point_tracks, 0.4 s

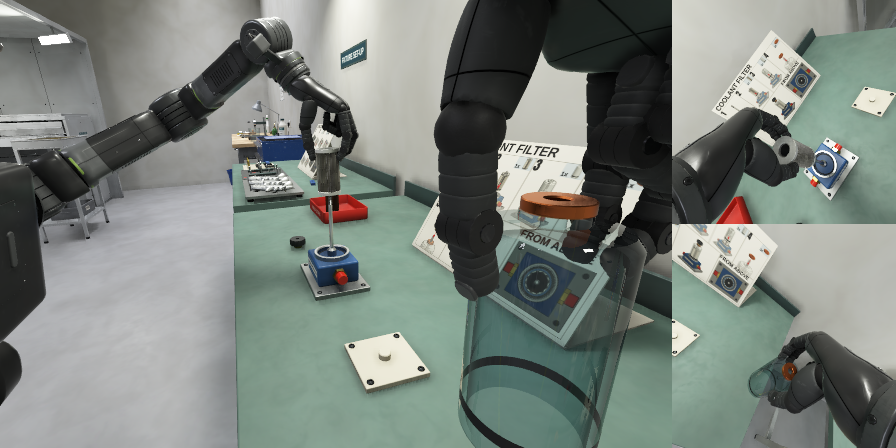R 88 11 139, 3 95 31, 95 -12 27, 50, tips 15 13 124, 24 78 126, 7 78 125, -10 43 56, -22 42 51. L -14 -132 619, 3 95 32, -99 -2 15, 36, tips 16 -19 124, 24 -70 126, 6 -69 125, -10 -43 56, -22 -42 51. Camera 1183, -3 -95 -32
0: (613.7, -115.6, 0.101)
1: (476.5, 263.0, 0.129)
2: (608.9, 238.5, 0.148)
3: (0.015, 0.013, 0.124)
4: (0.024, 0.078, 0.126)
5: (0.007, 0.078, 0.125)
6: (-0.010, 0.043, 0.056)
7: (-0.022, 0.042, 0.051)
10: (324.6, 82.3, 0.581)
11: (312.6, 152.3, 0.623)
12: (342.1, 151.9, 0.615)
13: (0.016, -0.019, 0.124)
14: (0.024, -0.070, 0.126)
15: (0.006, -0.069, 0.125)
16: (-0.010, -0.043, 0.056)
17: (-0.022, -0.042, 0.051)

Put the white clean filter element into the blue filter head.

0: (614.9, -115.4, 0.101)
1: (493.3, 260.5, 0.131)
2: (597.0, 241.3, 0.146)
3: (0.018, 0.044, 0.117)
4: (0.022, 0.062, 0.123)
5: (0.007, 0.063, 0.120)
7: (-0.021, 0.041, 0.051)
10: (324.8, 88.5, 0.585)
11: (316.6, 157.6, 0.626)
12: (338.2, 157.4, 0.621)
13: (0.017, -0.046, 0.117)
14: (0.023, -0.057, 0.122)
15: (0.006, -0.055, 0.120)
16: (-0.010, -0.044, 0.056)
17: (-0.021, -0.041, 0.051)
